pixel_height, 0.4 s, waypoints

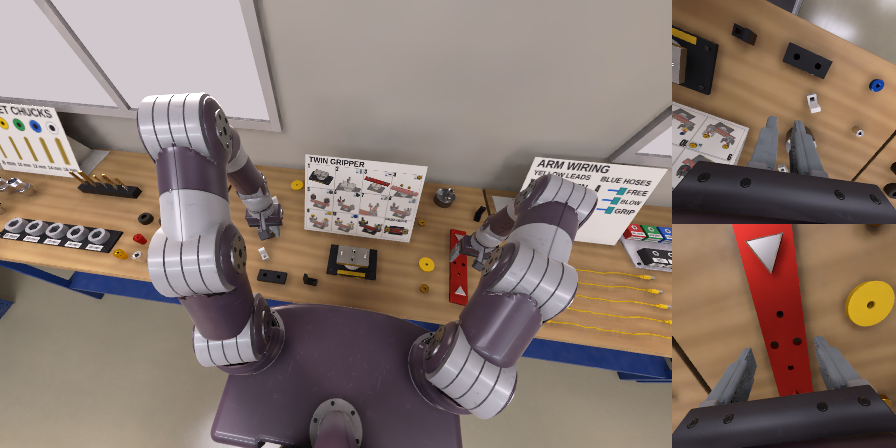R 457 805 365, 0 100 0, -97 0 26, 74. L -201 670 399, 2 100 1, -100 2 -6, 19. Base. Head 8 57. Camera 853, 0 84 54, 100 0 0

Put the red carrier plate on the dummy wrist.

R463259048500500500500 L253231182499481502500 B500500500
